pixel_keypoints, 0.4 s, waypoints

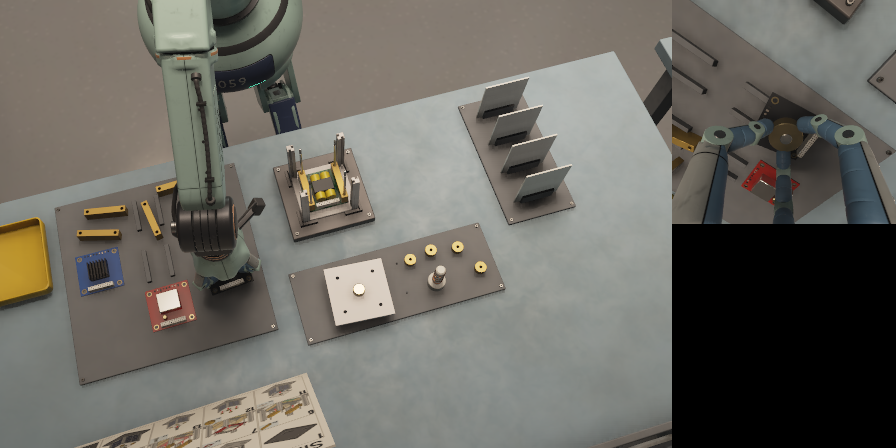R -187 68 1188, -5 27 96, 34 91 -23, 34, tips 0 -22 146, 23 12 146, -24 13 146. Base. Camera 1136, 0 -41 -91

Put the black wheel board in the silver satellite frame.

R414429424416456430423489430t500511495i483492492m517491491 B500500500
